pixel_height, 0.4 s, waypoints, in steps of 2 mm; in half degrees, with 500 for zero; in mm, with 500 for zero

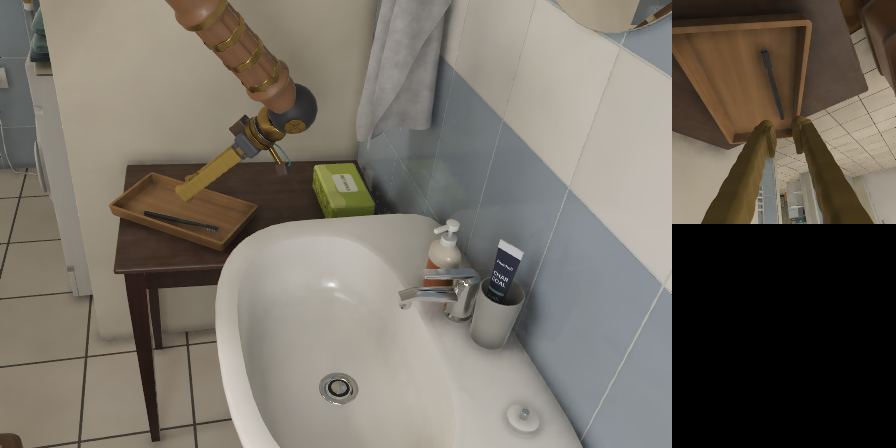R -244 769 1155, -66 73 18, -28 -2 -96, 22. Camera 1539, 5 59 81, 100 -9 0

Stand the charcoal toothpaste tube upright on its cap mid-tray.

R207166421488507478500
